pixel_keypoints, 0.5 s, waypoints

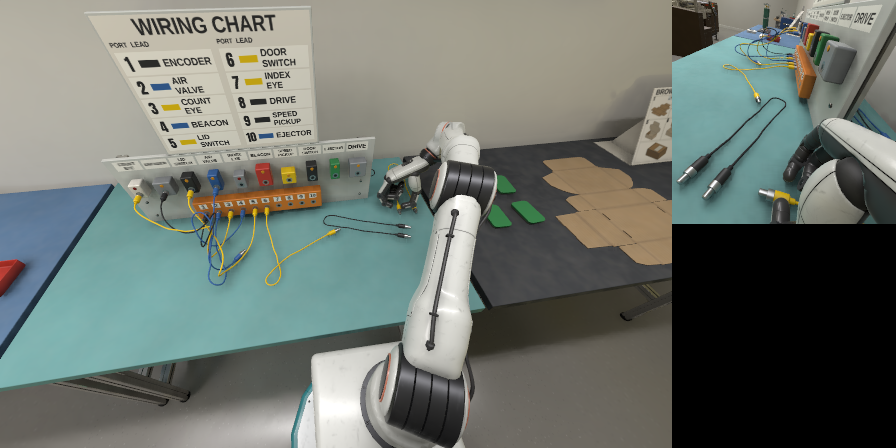R 222 -56 904, -4 89 45, -99 -9 9, 12, tips 24 43 154, 24 91 157, 9 61 105, -14 57 94, -30 55 85. Base. Head -8 49. Camera 1495, 0 -66 -75

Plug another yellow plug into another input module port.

R563429501563477500552476500t500500501i500500500m499501500r500500500l500500500 B500500500 E501500
